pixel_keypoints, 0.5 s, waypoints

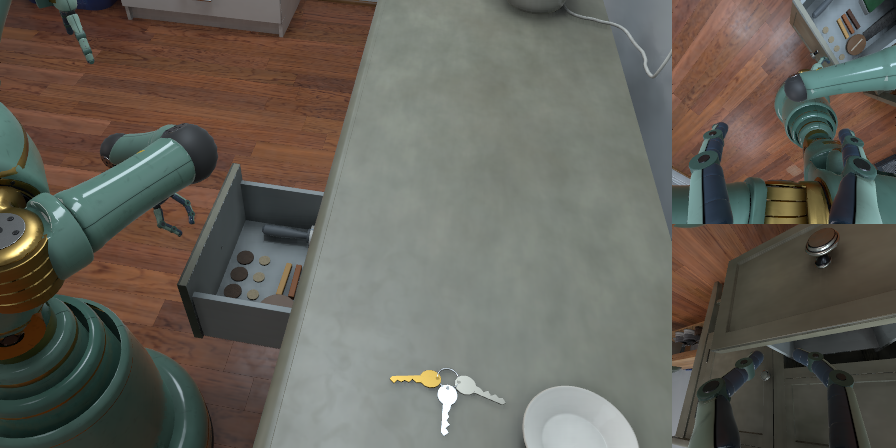R -282 0 1045, 59 74 32, 50 -64 58, 23, tips 0 -22 96, 0 12 97. L -398 -281 862, -2 66 75, 57 62 -54, 83, tips 0 50 96, 0 -49 97. Camera 978, 2 -66 -75

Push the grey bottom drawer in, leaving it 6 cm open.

R322458527363532534371519523t500509500i500489500 L216126500255252500234208500
